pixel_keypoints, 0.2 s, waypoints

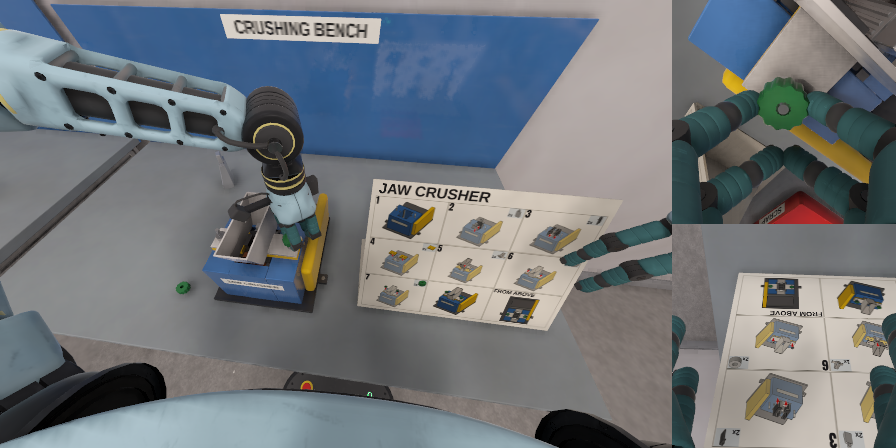R 387 66 290, 0 61 79, -100 -7 5, 112, tips 19 -66 131, 19 66 131, -19 66 131, -19 -66 131. L -74 19 439, 0 61 79, -52 -68 52, 23, tips 19 19 130, 19 -20 131, -19 -7 127, -19 7 127. Camera 542, 0 -61 -79

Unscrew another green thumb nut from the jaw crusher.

R898487500t500500500i500500500m500500500r500500500 L451446499459505491464521508t500490496i500520492m500504498r500496498
